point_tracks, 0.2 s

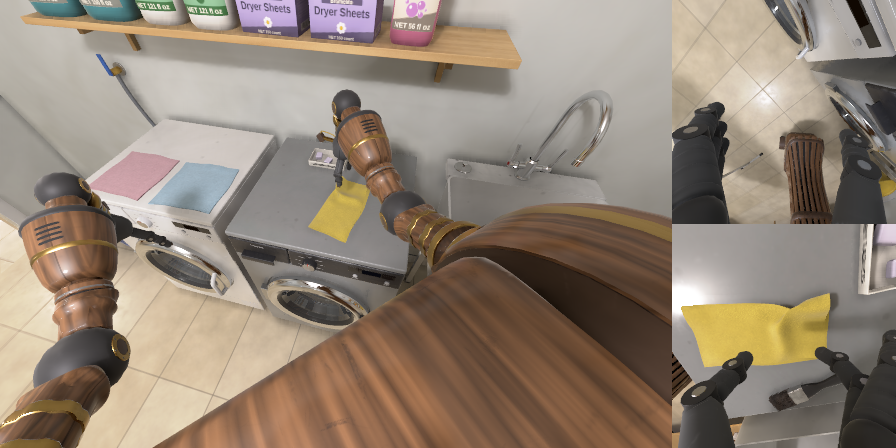R 29 -169 859, 1 62 78, 38 -72 58, 72, tips 0 -46 145, 23 103 129, 0 44 147, -23 103 129. L -534 83 683, 0 62 78, 86 -40 32, 126, tips 0 76 145, 23 -74 147, 0 -74 147, -23 -74 147. Camera 675, 0 -62 -78
0: (344.3, 141.7, 0.765)
1: (338.3, 181.4, 0.832)
2: (348.3, 164.8, 0.885)
3: (0.000, -0.046, 0.145)
4: (0.023, 0.103, 0.129)
5: (0.000, 0.044, 0.147)
6: (-0.023, 0.103, 0.129)
10: (103.8, 226.4, 0.589)
11: (164.8, 242.4, 0.706)
12: (104.2, 266.2, 0.659)
13: (0.000, 0.076, 0.145)
14: (0.023, -0.074, 0.147)
15: (0.000, -0.074, 0.147)
16: (-0.023, -0.074, 0.147)

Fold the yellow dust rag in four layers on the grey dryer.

0: (344.1, 142.4, 0.768)
1: (337.9, 181.9, 0.835)
2: (348.1, 165.2, 0.889)
3: (0.000, -0.047, 0.145)
4: (0.023, 0.102, 0.129)
6: (-0.023, 0.102, 0.129)
